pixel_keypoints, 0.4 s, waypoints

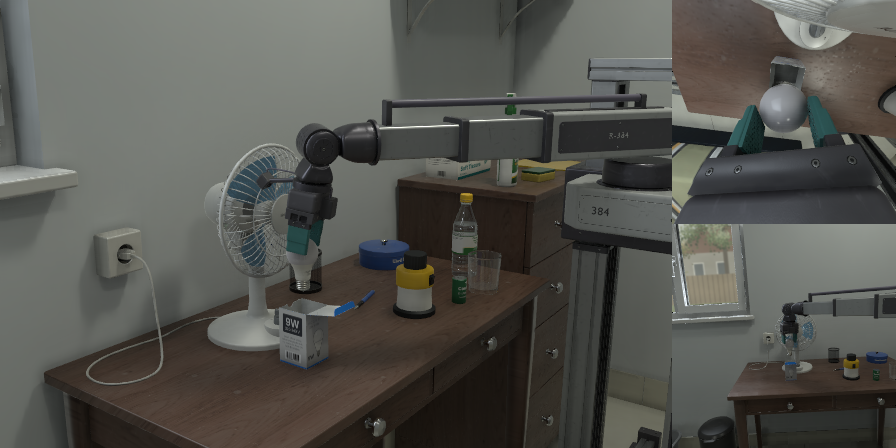R -59 34 1321, -15 95 28, 32 -22 92, 55. Camera 1331, 0 -97 -23

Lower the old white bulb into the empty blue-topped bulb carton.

R476479511461579513474563508
